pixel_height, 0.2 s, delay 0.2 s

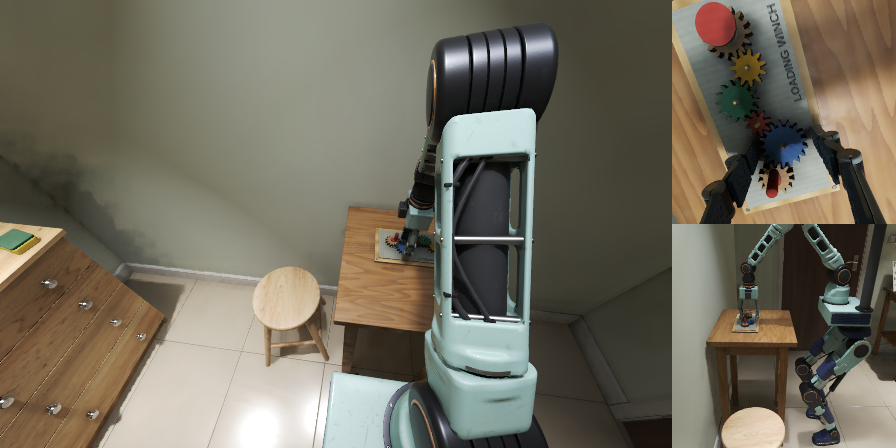R 223 624 480, 0 100 0, -16 0 -99, 67. Base. Camera 667, 0 74 67, 100 0 0

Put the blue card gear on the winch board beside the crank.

R409236083500500500515 B500500500
